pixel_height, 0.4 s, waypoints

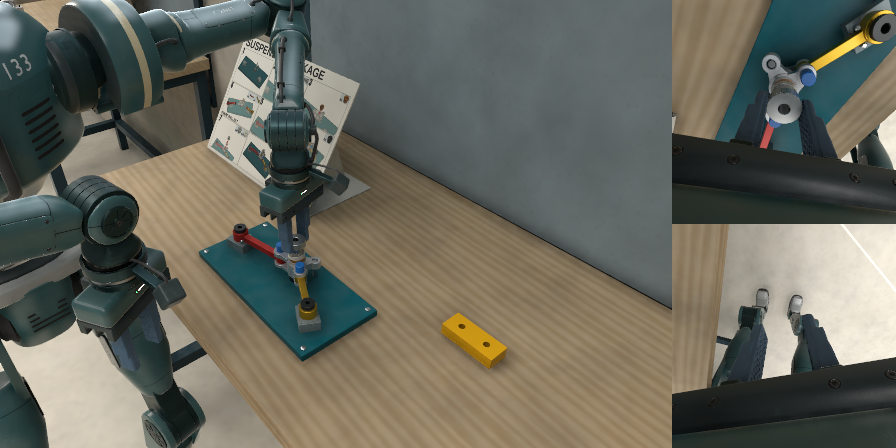R -248 533 475, 0 100 0, -33 0 -94, 38. L -74 587 764, 0 100 0, -57 0 -82, 32. Base. Camera 687, 0 59 81, 100 1 0

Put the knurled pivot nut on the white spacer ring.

R141346153500500500500 L294240096501564500468 B500500500
